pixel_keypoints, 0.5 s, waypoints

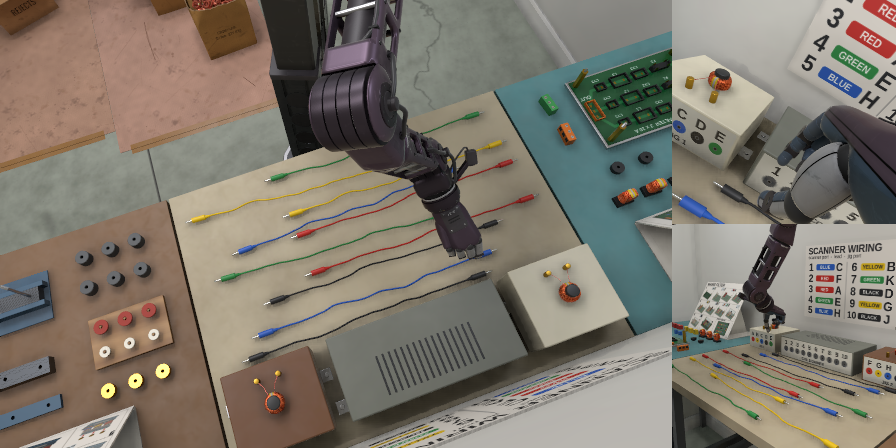R 250 39 873, 35 42 84, 33 78 -53, 16, tips 12 19 105, 13 59 105, 5 37 63, -8 34 55, -18 33 50. Base. Camera 965, -5 -36 -93

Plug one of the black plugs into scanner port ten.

R625521565t500499500i500500500m500500500r500500499l501500500 B500500500
